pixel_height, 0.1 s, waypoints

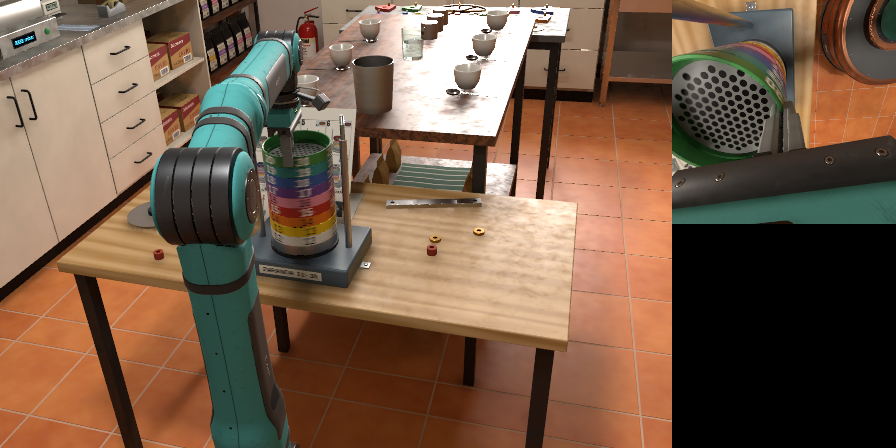R -132 585 1309, 0 100 0, -15 0 -99, 2. Base. Camera 876, -3 49 87, 100 6 0

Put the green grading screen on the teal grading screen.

R288159290500499500524 B500500500
